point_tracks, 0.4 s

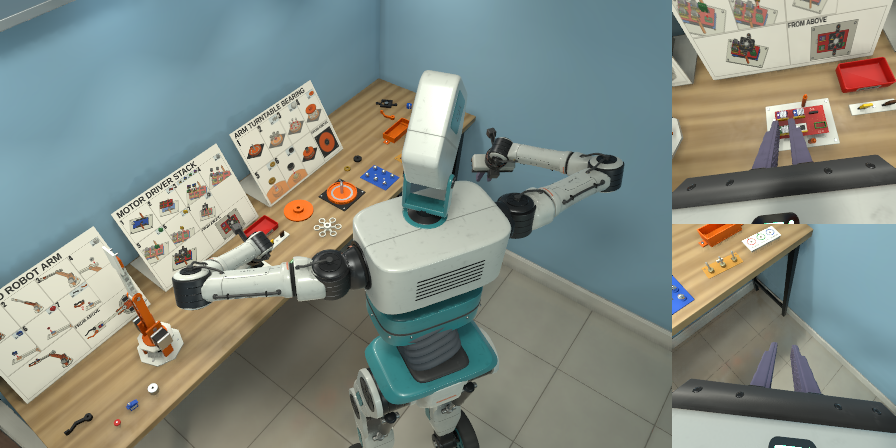R 509 -161 1896, 5 23 97, 100 0 -5, 25. L -307 149 1733, -37 35 86, 63 -58 51, 17. Base. Camera 1403, -4 -69 -72
0: (490.5, 164.6, 1.779)
1: (476.2, 176.3, 1.897)
2: (489.5, 176.3, 1.895)
10: (246.4, 259.0, 1.630)
11: (241.6, 266.7, 1.742)
12: (233.2, 274.0, 1.723)
base: (0.000, 0.000, 0.000)

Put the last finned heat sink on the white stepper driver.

0: (490.5, 164.6, 1.779)
1: (476.1, 176.3, 1.897)
2: (489.5, 176.3, 1.895)
10: (247.2, 251.9, 1.606)
11: (242.7, 259.7, 1.720)
12: (232.5, 268.7, 1.696)
